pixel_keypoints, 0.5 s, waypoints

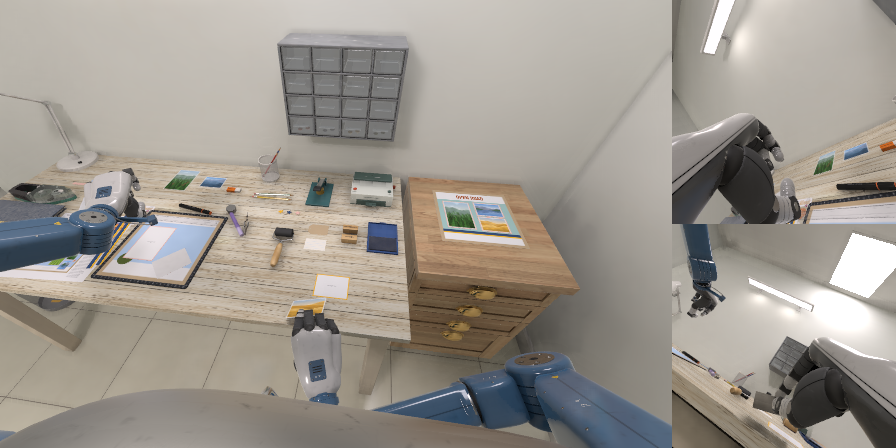R -88 245 723, -18 -32 93, -8 -94 -34, 0, tips 21 55 176, 24 72 178, 9 64 89, -14 60 80, -31 59 73. L -627 -85 874, -22 9 97, 25 97 -3, 18, tips 24 -39 155, 24 -95 156, 9 -62 105, -14 -57 94, -30 -55 85. Camera 1496, 0 -71 -70

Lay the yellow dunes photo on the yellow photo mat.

R479672530474630526473617522t501508497i502490496m500500500r500500500l501500500 L284447500306468500303450500t500501500i499501500m500500500r500500500l500500500
